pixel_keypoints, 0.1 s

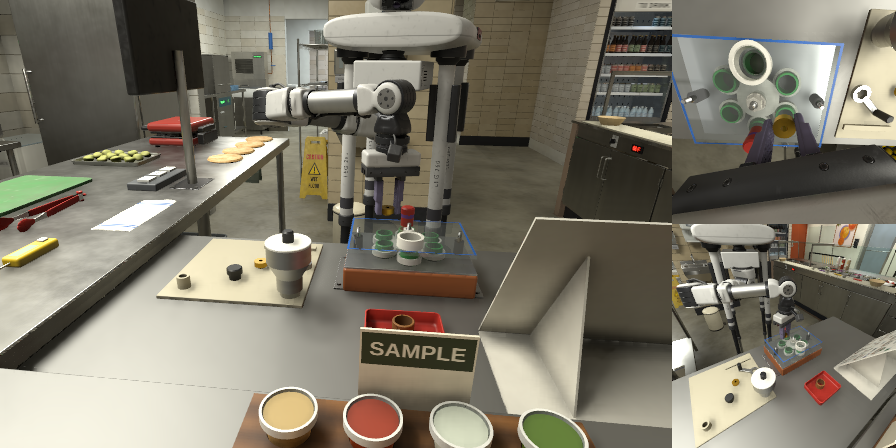R 109 -34 868, -2 93 36, -99 5 -16, 29. Base. Camera 418, 1 -93 -36

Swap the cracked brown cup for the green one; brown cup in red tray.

R580387486583471489567474484
